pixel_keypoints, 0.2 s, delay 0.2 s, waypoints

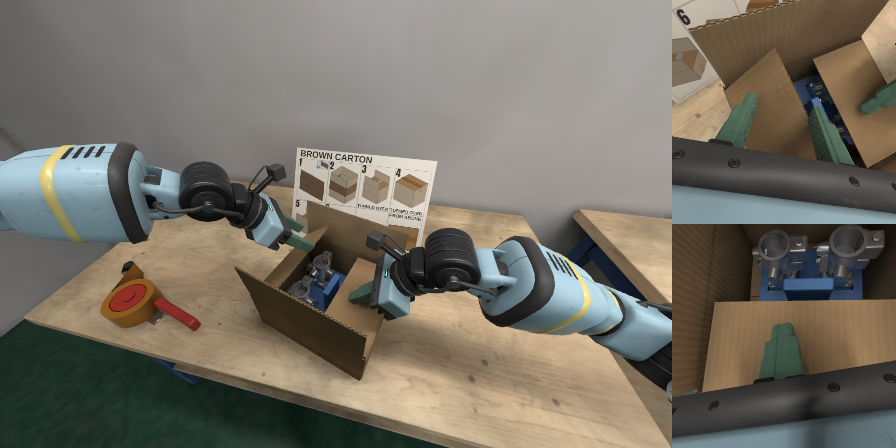R 40 151 461, -61 48 63, 27 -63 73, 0. L -73 26 490, 58 36 73, 45 60 -66, 55. Base. Head 0 41. Camera 1331, 0 -75 -66

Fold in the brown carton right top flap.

R565581503517617497520600507 L440490470495536489461497517 B500500500 E503500
